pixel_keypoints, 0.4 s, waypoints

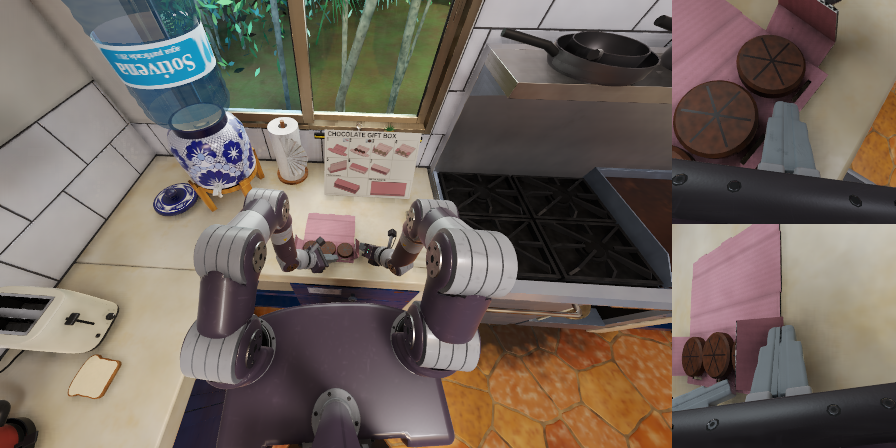R 110 92 914, -42 -15 89, 87 22 45, 0. L -9 141 909, 68 10 73, 43 75 -50, 0. Base. Camera 856, 0 -55 -83

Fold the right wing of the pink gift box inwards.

R537542496518530493524532499 L475552503498554503496548503
